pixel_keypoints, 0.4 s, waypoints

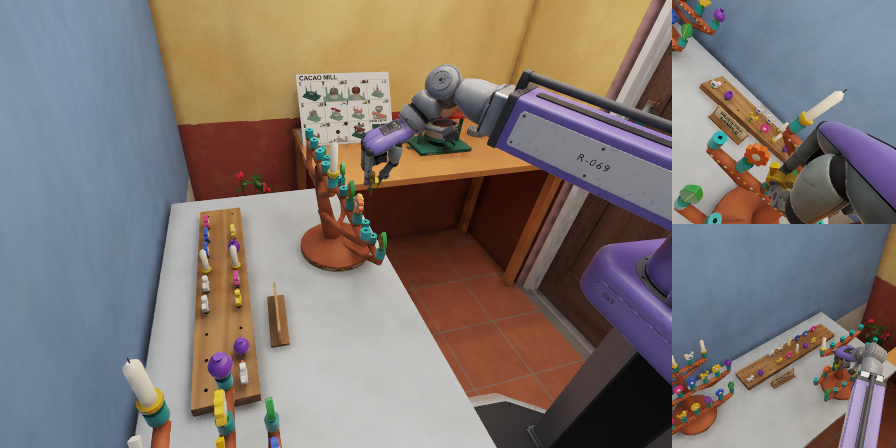R 83 -97 782, -13 75 65, -96 6 -26, 0, tips 16 39 121, 16 63 122, 7 32 70, -8 28 64, -17 31 56. Base. Camera 1468, 4 -80 -60

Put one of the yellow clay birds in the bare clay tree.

R546393616540459601532460602t503511495i502487497m500500500r500500498l500500501 B500500500
